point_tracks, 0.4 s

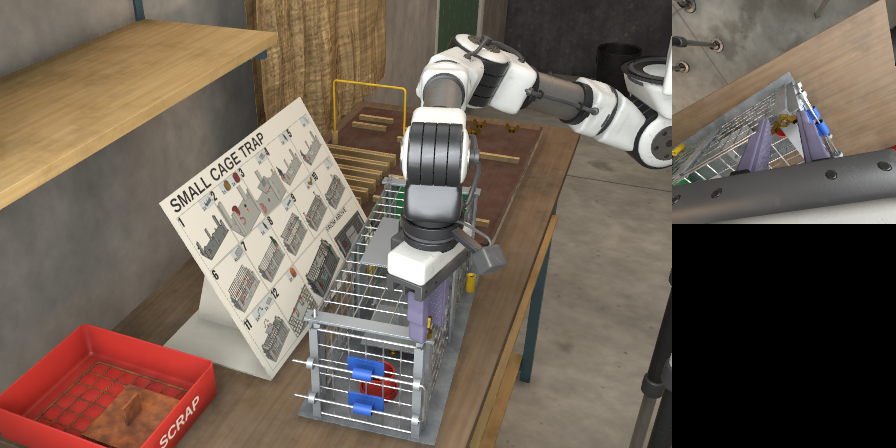R 110 119 879, 2 86 51, -61 41 -68, 30. Base. Camera 732, -2 -86 -51
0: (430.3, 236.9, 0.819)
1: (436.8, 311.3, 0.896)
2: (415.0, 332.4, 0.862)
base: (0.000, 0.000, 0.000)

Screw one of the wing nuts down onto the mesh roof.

0: (431.2, 237.0, 0.818)
1: (441.1, 308.2, 0.901)
2: (412.0, 335.8, 0.857)
